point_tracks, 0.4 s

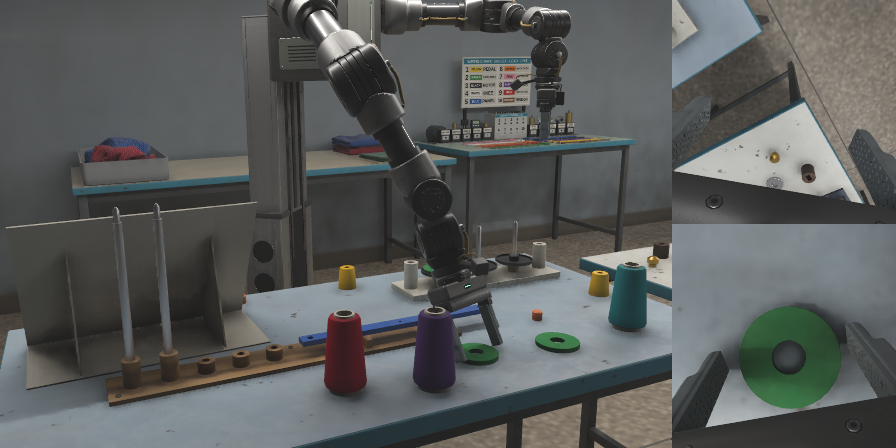R 251 217 1130, 31 94 -14, -76 16 -63, 94. L 574 -248 1752, 2 97 22, 35 -21 91, 110. Camera 485, -2 -98 -22
0: (454.0, 281.0, 1.147)
1: (496.3, 336.8, 1.166)
2: (456.5, 354.9, 1.094)
10: (546.4, 87.9, 1.725)
11: (545.1, 130.6, 1.811)
12: (542.9, 134.7, 1.692)

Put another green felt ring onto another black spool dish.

0: (453.8, 282.6, 1.148)
1: (496.0, 338.2, 1.168)
2: (456.3, 356.4, 1.096)
10: (546.3, 87.9, 1.725)
11: (545.0, 130.6, 1.811)
12: (542.9, 134.7, 1.692)
